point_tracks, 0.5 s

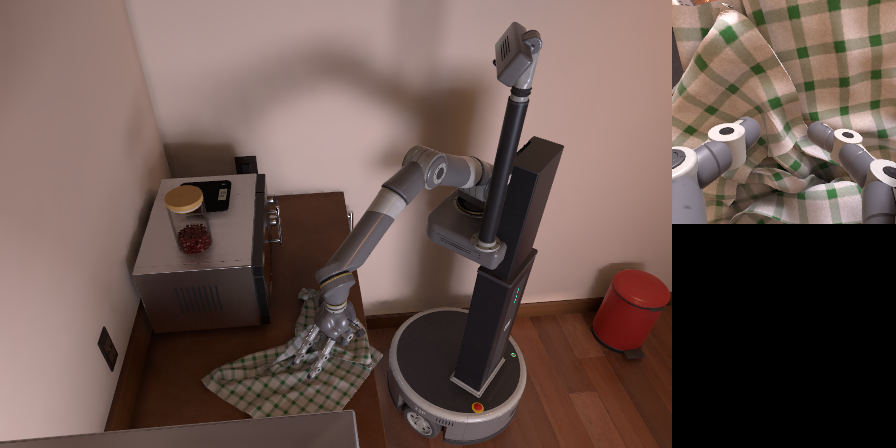R 1 351 1463, 1 77 64, -74 44 -51, 40, tips 0 -33 176, 30 120 161, 0 31 178, -30 124 157. Camera 2166, -1 -77 -64
0: (334.9, 317.6, 1.386)
1: (343.2, 338.9, 1.478)
2: (327.7, 350.6, 1.448)
3: (0.000, -0.033, 0.176)
4: (0.030, 0.120, 0.161)
5: (0.000, 0.031, 0.178)
6: (-0.030, 0.124, 0.157)

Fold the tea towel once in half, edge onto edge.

0: (334.6, 305.7, 1.355)
1: (343.3, 328.0, 1.447)
2: (326.9, 340.1, 1.416)
4: (0.030, 0.121, 0.160)
6: (-0.030, 0.124, 0.158)
